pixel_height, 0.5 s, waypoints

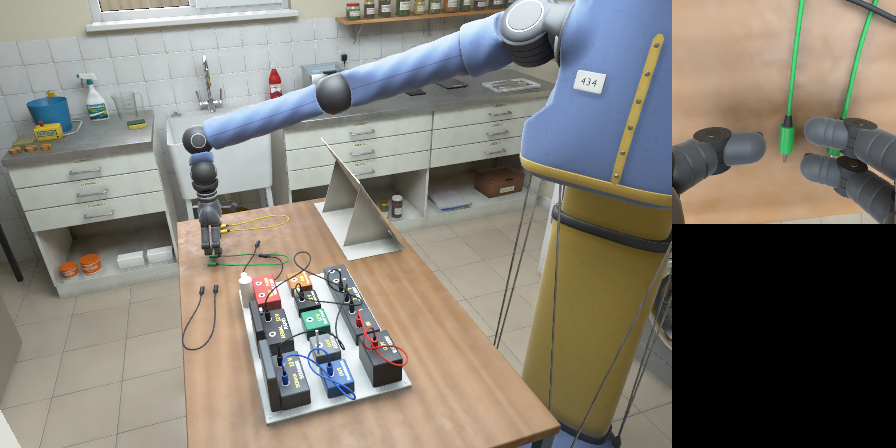R -415 836 1332, -2 100 -1, 10 0 -100, 26, tips 0 -25 158, 15 24 160, -15 23 160. Base. Camera 871, -2 50 87, 100 3 0

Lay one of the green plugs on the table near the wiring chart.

R217253008501500498499t500500500i500499499m500500500 B500500500
